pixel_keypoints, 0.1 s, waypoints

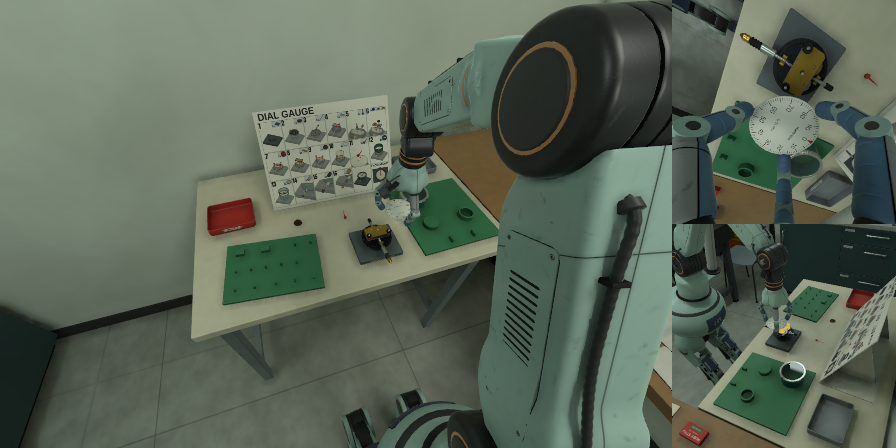R 167 -41 699, 1 64 77, -27 -73 62, 75, tips 0 -45 147, 39 23 147, -40 23 147. Base. Head -17 50. Camera 649, 0 -64 -77

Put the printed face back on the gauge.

R552430490552501498540468485t500502500i498498500m503499500 B500500500 E500499
